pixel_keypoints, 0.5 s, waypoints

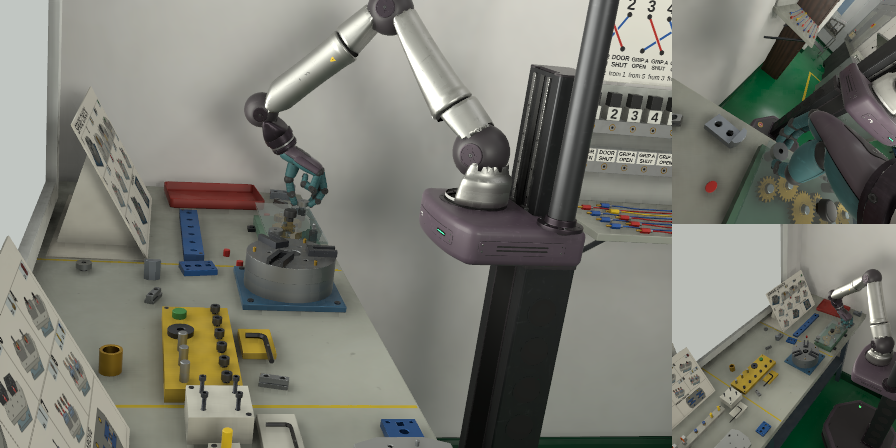R -76 -54 2030, -10 95 30, 98 4 20, 23, tips 15 27 124, 24 65 125, 6 64 124, -10 43 56, -22 42 51. Base. Camera 631, 11 -95 -30

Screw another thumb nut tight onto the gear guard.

R471387500452462499480464501t500490500i500510500m500511501r500498506l500498505 B500500500
